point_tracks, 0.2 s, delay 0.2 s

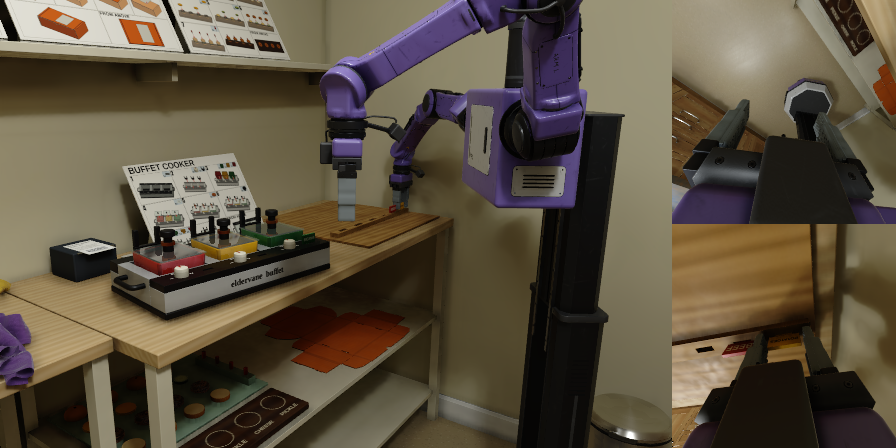R 250 -74 2133, -1 97 24, 57 -19 80, 52. L 18 -29 971, -1 97 24, 1 -24 97, 94. Base. Camera 472, 1 -97 -24
0: (400.7, 173.0, 2.104)
1: (395.1, 205.3, 2.104)
2: (403.9, 202.4, 2.161)
10: (346.1, 137.9, 0.942)
11: (344.8, 200.2, 1.026)
12: (345.5, 213.7, 0.915)
base: (0.000, 0.000, 0.000)

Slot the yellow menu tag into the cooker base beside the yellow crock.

0: (400.7, 171.9, 2.104)
1: (396.2, 203.8, 2.111)
2: (402.7, 201.6, 2.153)
10: (346.1, 137.8, 0.943)
11: (344.8, 200.2, 1.026)
12: (345.5, 213.6, 0.916)
